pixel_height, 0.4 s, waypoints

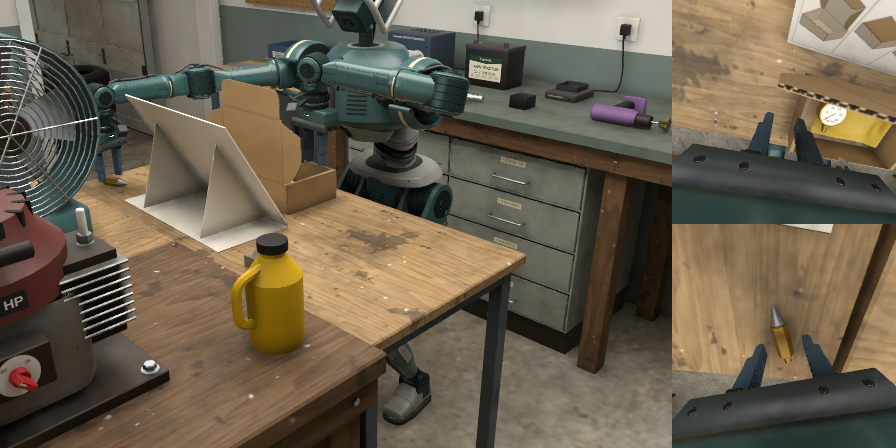R -608 604 1739, 0 100 0, -44 0 -90, 50. L -53 500 1534, 0 100 0, -70 0 71, 30. Base. Camera 637, 0 40 92, 100 1 0

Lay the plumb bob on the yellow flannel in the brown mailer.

R110179016500499500455 L315157137500500500500 B500500500
